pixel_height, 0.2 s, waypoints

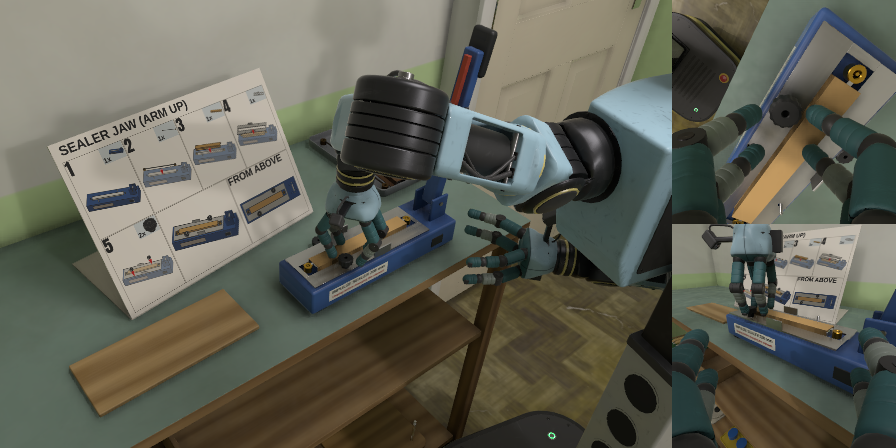R 259 665 803, -98 2 18, 18 -1 98, 112, tips 19 -66 131, 19 66 131, -19 66 131, -19 -66 131. L 50 668 790, 0 100 0, -93 0 36, 33, tips 19 24 131, 19 -25 131, -19 -24 131, -19 24 131. Base. Camera 757, 2 62 79, 100 -4 0

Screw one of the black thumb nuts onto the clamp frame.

R472245093500500500500t500500500i500500500m500500500r500500500 L344247088500446500501t500500500i500500500m500500500r500500500 B500500500
